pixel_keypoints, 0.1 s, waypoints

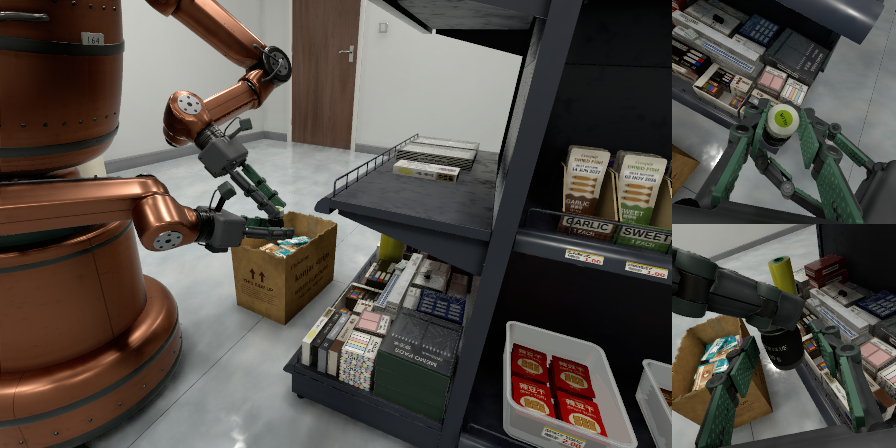R -142 10 810, 60 3 80, 76 30 -58, 64. L -143 -43 790, 67 72 19, -15 38 -91, 35. Camera 802, 5 -92 -40

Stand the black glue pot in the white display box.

R387503476420496479444513478 L400412502436473523439469483
